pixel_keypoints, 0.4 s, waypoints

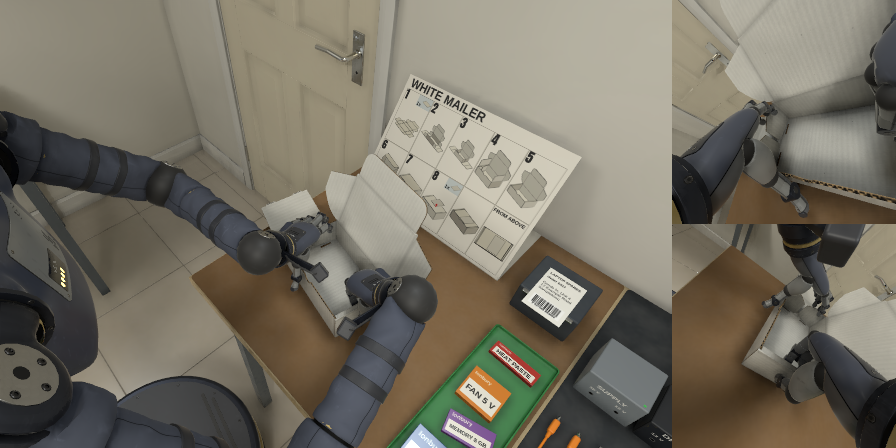R 47 171 820, 0 64 77, -49 -67 55, 0, tips 16 38 121, 17 56 122, 6 46 60, -10 43 56, -22 41 51. L -52 75 901, 8 53 84, -44 78 -45, 96, tips 15 28 113, 21 -123 111, 5 -132 108, -12 -121 112, -29 -118 91. Base. Camera 1569, 1 -67 -75

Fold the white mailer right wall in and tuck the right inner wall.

R526591525525646520519634520t504527487i504477488m500499502r500500500l500500500 L469501498463580495488516498t500507496i500496498m499504502r500494495l498494493 B500500500
